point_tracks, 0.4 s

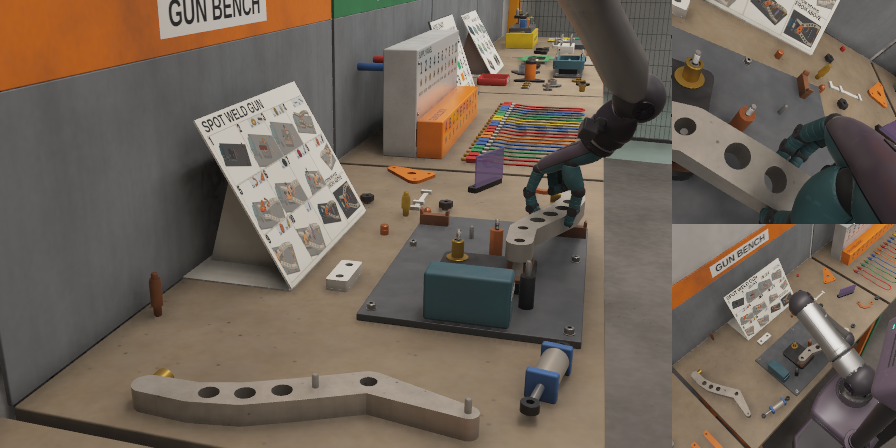R 361 -15 1281, 0 95 31, -73 -22 65, 41, tips 15 19 124, 24 75 126, 6 75 125, -10 42 56, -22 42 51. Base. Camera 487, -1 -95 -32
0: (558.4, 143.6, 1.244)
1: (568.6, 218.2, 1.261)
2: (535.2, 210.5, 1.301)
3: (0.015, 0.019, 0.124)
4: (0.024, 0.075, 0.126)
5: (0.006, 0.075, 0.125)
6: (-0.010, 0.042, 0.056)
7: (-0.022, 0.042, 0.051)
base: (0.000, 0.000, 0.000)

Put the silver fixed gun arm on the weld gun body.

0: (557.5, 156.1, 1.250)
1: (563.5, 229.1, 1.273)
2: (538.2, 223.0, 1.303)
3: (0.018, 0.052, 0.114)
4: (0.022, 0.056, 0.121)
5: (0.005, 0.057, 0.119)
6: (-0.011, 0.042, 0.056)
7: (-0.021, 0.042, 0.051)
